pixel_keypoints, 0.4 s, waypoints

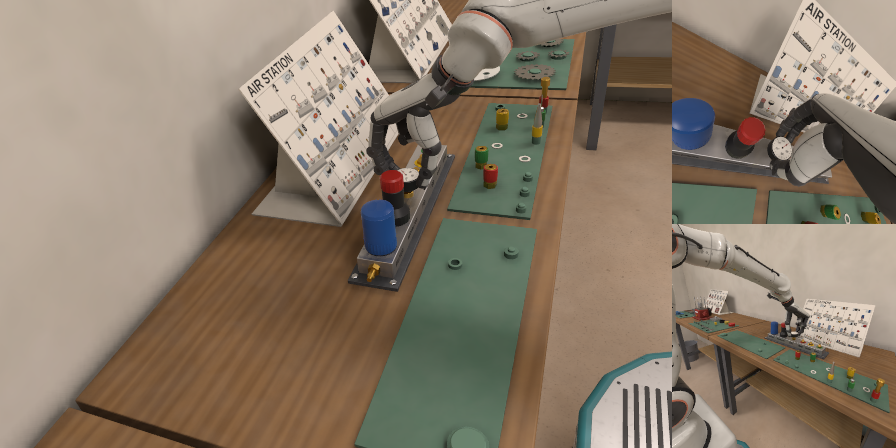R 125 -87 986, 13 81 58, -77 -28 57, 41, tips 21 36 176, 34 98 178, 9 98 178, -14 61 79, -31 59 72. Base. Camera 598, -13 -80 -58

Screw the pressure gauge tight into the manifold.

R565332499575434499564416501t502517496i499492498m500491497r499499500l501500500 B500500500
